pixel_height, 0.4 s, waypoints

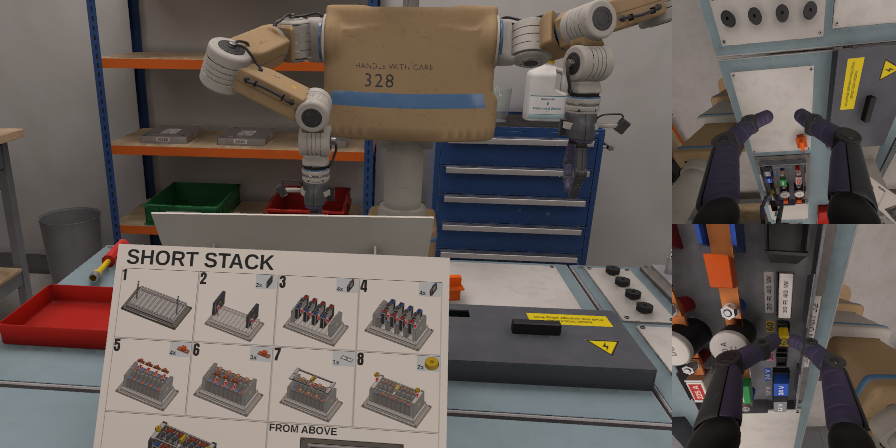R -41 483 1300, 0 100 5, 9 -5 99, 5, tips 0 -11 145, 0 10 146. L 460 311 1153, 0 100 0, -13 0 -99, 24, tips 0 20 146, 0 -20 146. Base. Camera 537, 0 32 95, 100 -1 0

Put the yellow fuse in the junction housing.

R315245045500500500495t500528483i500460470 L570187226500500500501t500500500i500500500 B500500500
